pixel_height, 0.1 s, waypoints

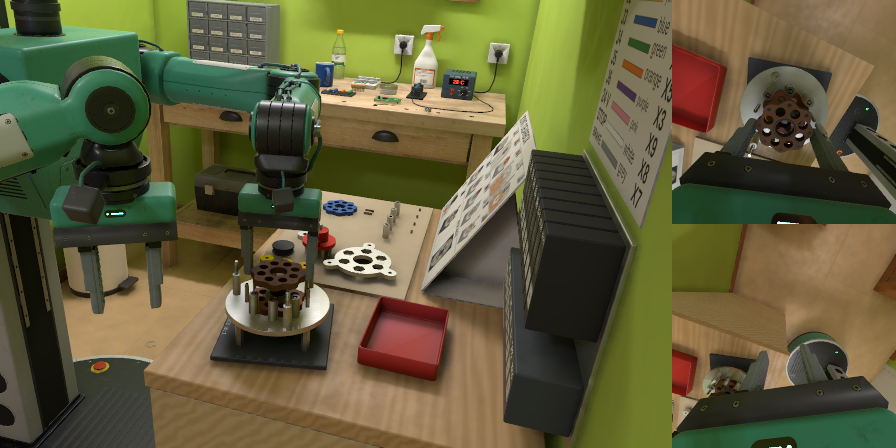R -203 321 501, 0 100 0, -96 0 -28, 46. L -61 393 714, -1 100 1, -100 -1 7, 80. Camera 503, 2 41 91, 100 -6 0

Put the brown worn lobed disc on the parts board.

R126296182500500500500 L281239151500499499495
